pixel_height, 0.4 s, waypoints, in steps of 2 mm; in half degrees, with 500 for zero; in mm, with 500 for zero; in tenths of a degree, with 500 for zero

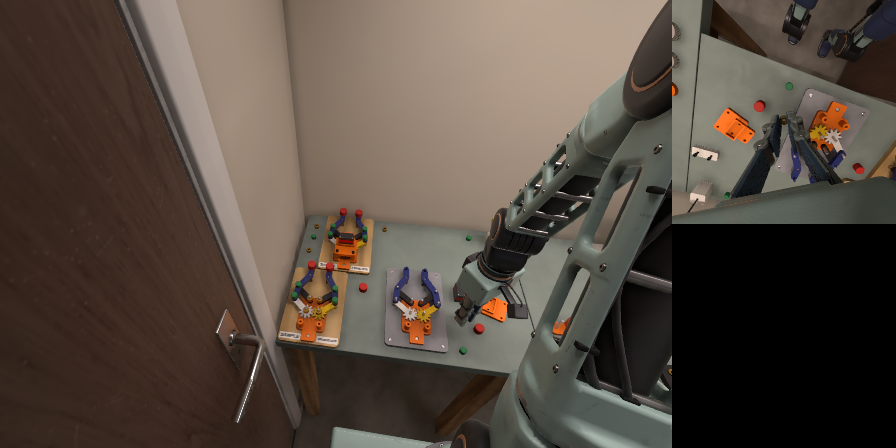R 289 660 345, 0 100 0, -89 0 -45, 12. Base. Camera 1537, 0 73 69, 100 0 0

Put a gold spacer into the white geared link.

R439306443499444500496 B500500500
